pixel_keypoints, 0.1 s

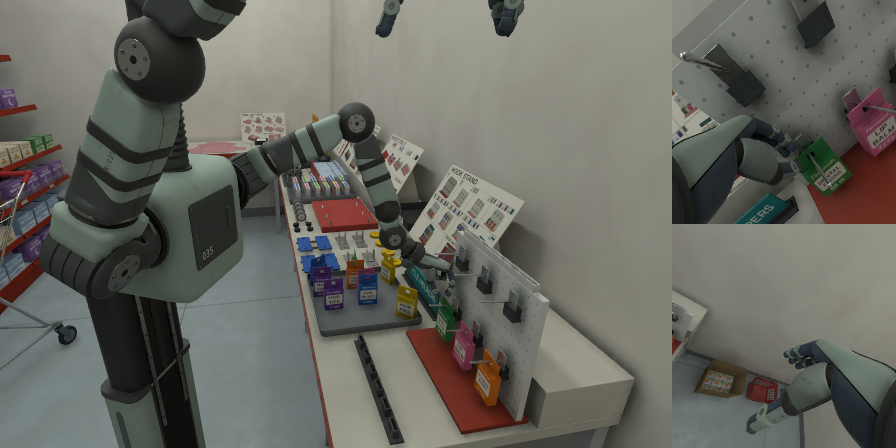R 91 -171 335, 0 93 38, 96 11 -26, 81, tips 13 -10 103, 18 89 104, 3 89 105, -11 90 102. L 279 178 1019, 23 96 19, -97 24 -6, 12, tips 11 -26 105, 20 -50 105, 6 -52 105, -8 -35 49. Base. Camera 1523, 0 -93 -38

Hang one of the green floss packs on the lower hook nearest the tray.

R620069500 L583530493588597494596593493t501500500i500499500m500499500r500501502 B500500500
